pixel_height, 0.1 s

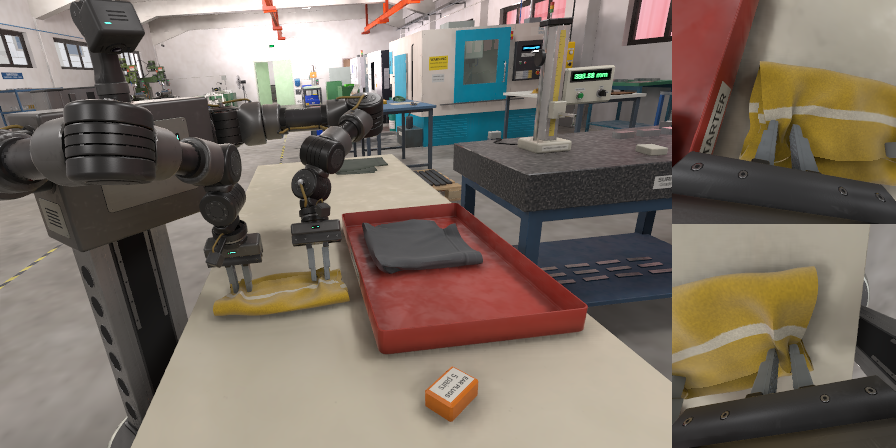R -236 421 775, -1 98 18, -100 0 -8, 17. L -64 419 798, 5 86 -50, -100 0 -9, 18. Base. Camera 444, -2 35 94, 100 7 0

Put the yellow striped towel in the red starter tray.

R242286021500500500495 L320275022501500501495
